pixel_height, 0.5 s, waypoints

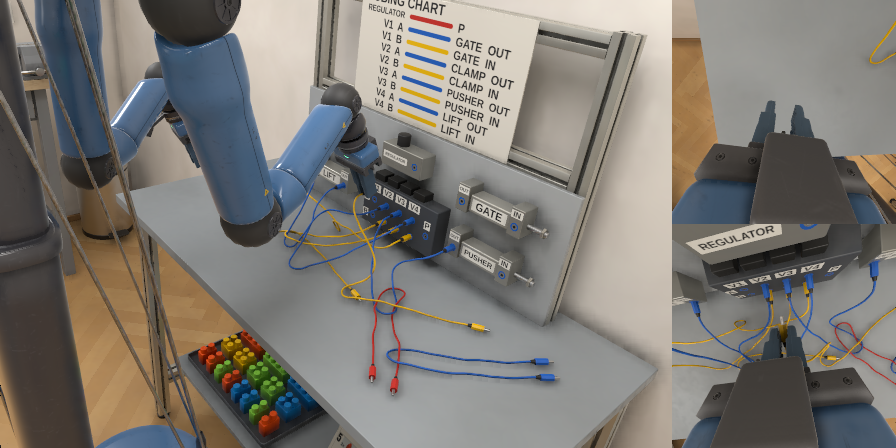R 108 521 1133, 33 91 26, 63 -1 -78, 12. L -306 574 1355, 30 94 17, 48 0 -88, 25. Base. Camera 702, 4 48 88, 100 -8 0

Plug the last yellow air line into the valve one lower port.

R356201112501505500488 L197158129500500500500 B500500500
